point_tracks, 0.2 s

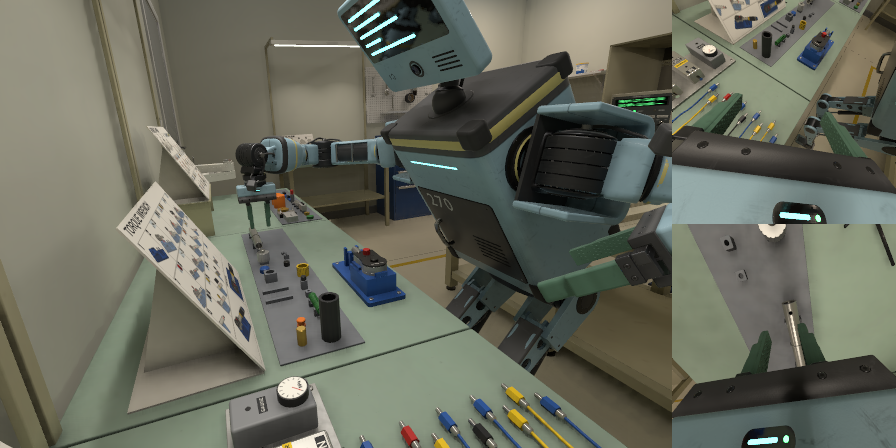R -234 -2 1055, 5 96 28, -94 15 -31, 38. L 263 52 382, -54 41 74, 72 -23 65, 110. Base. Camera 368, -6 -96 -28
0: (254.5, 184.0, 1.021)
1: (268.6, 221.1, 1.064)
2: (249.7, 223.8, 1.046)
10: (714.8, 225.5, 0.294)
11: (583.8, 252.4, 0.425)
12: (551.9, 290.1, 0.340)
base: (0.000, 0.000, 0.000)

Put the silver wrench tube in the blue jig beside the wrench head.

0: (251.2, 186.2, 1.040)
1: (265.1, 222.5, 1.084)
2: (246.4, 225.2, 1.066)
10: (715.3, 225.8, 0.294)
11: (584.1, 252.6, 0.425)
12: (552.2, 290.4, 0.340)
